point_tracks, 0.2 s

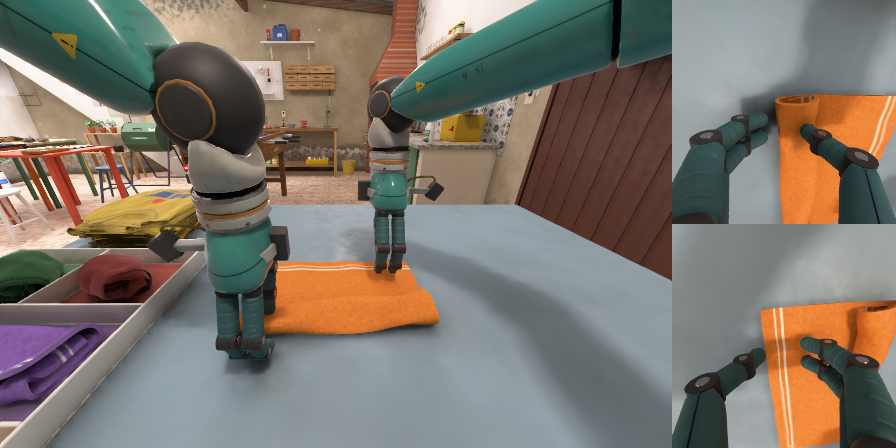R 81 57 414, 1 94 34, -1 34 -94, 38, tips 0 -29 145, 12 26 146, -12 26 146. L -88 118 289, -1 85 52, 1 -52 85, 35, tips 0 27 146, 12 -26 146, -12 -26 146. Base. Head 0 24. Camera 250, 0 -91 -41
0: (386.7, 187.1, 0.373)
1: (379.4, 248.6, 0.441)
2: (385.2, 264.4, 0.387)
3: (0.000, -0.029, 0.145)
4: (0.012, 0.026, 0.146)
5: (-0.012, 0.026, 0.146)
10: (242.2, 239.5, 0.227)
11: (267.2, 302.7, 0.313)
12: (255.0, 342.7, 0.266)
13: (0.000, 0.027, 0.146)
14: (0.012, -0.026, 0.146)
15: (-0.012, -0.026, 0.146)
base: (0.000, 0.000, 0.000)
head: (0.000, 0.422)

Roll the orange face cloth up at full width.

0: (385.5, 191.0, 0.382)
1: (378.9, 251.8, 0.447)
2: (384.0, 265.8, 0.398)
3: (0.000, -0.025, 0.146)
4: (0.012, 0.024, 0.146)
5: (-0.012, 0.024, 0.146)
10: (242.4, 240.1, 0.227)
11: (267.4, 303.0, 0.313)
12: (255.0, 343.5, 0.266)
14: (0.012, -0.026, 0.147)
15: (-0.012, -0.026, 0.147)
